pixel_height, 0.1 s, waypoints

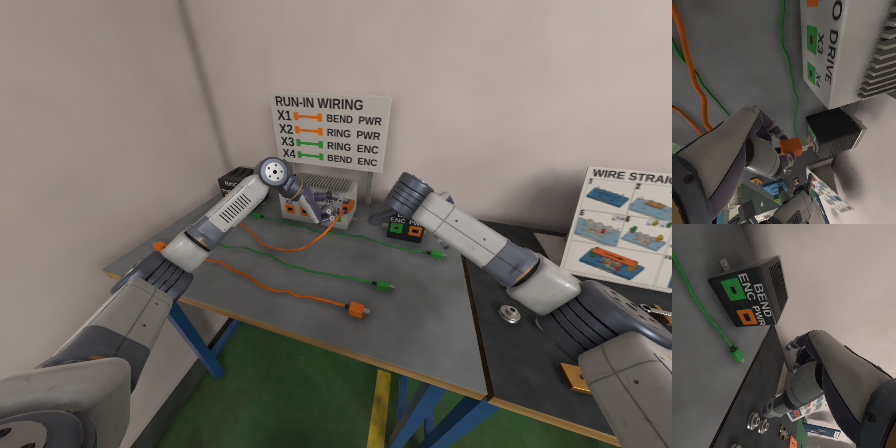R 279 355 467, 65 76 -8, 24 -11 96, 67, tips 15 -9 124, 15 103 125, 6 43 74, -10 40 66, -21 39 60. L 25 337 551, 98 8 17, 8 -100 1, 7, tips 15 -32 124, 15 -65 125, 7 -45 63, -10 -43 56, -22 -42 51. Base. Head 16 36. Camera 498, 0 59 81, 100 0 0

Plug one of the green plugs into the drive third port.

R441229134500500500489t500509501i500491501m500500500r500500501l500500500 L344205160501501500493t505465482i507536482m500500500r500500500l500500500
